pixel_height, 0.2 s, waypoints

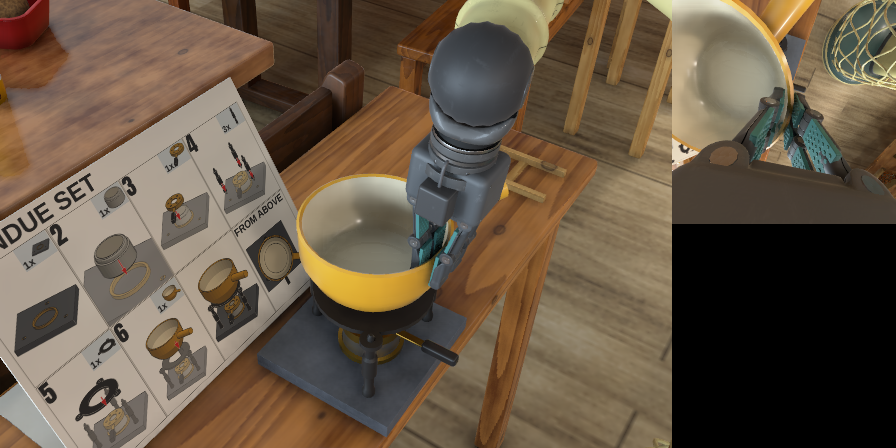R 106 560 577, -7 100 6, 82 9 -57, 11. Camera 770, 0 66 75, 100 0 0

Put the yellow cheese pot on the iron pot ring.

R437258208502500502489
